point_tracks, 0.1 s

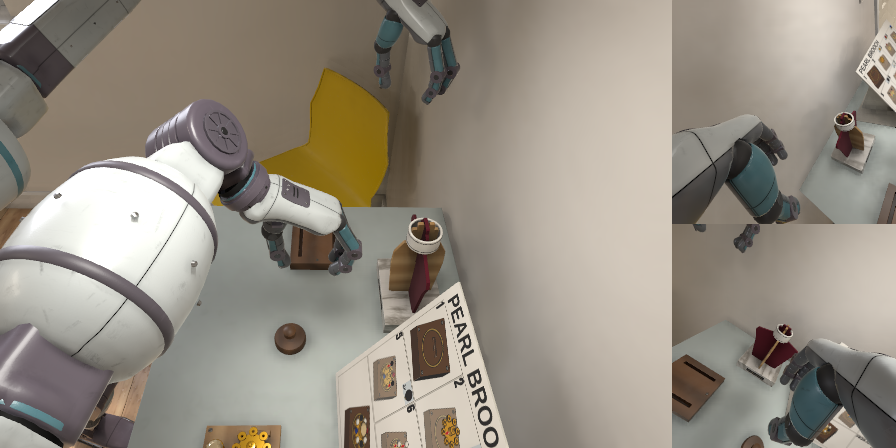R -40 51 651, -2 68 73, 100 0 2, 56, tips 22 20 153, 30 96 155, 6 96 155. L 126 -245 759, -2 68 73, -88 -36 31, 62, tips 21 -16 153, 30 -99 155, 6 -100 155. Camera 710, 2 -68 -73
0: (306.0, 199.5, 0.564)
1: (283.4, 256.8, 0.650)
2: (333.9, 256.5, 0.652)
3: (0.022, 0.020, 0.153)
4: (0.030, 0.096, 0.155)
5: (0.006, 0.096, 0.155)
10: (417.6, 13.4, 0.671)
11: (385.2, 78.2, 0.771)
12: (428.8, 90.3, 0.746)
13: (0.021, -0.016, 0.153)
14: (0.030, -0.099, 0.155)
15: (0.006, -0.100, 0.155)

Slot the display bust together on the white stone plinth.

0: (295.2, 215.5, 0.570)
1: (273.9, 270.2, 0.656)
2: (323.7, 270.0, 0.659)
5: (0.006, 0.097, 0.155)
10: (417.7, 13.5, 0.671)
11: (385.1, 78.2, 0.771)
12: (429.0, 90.3, 0.746)
14: (0.030, -0.100, 0.155)
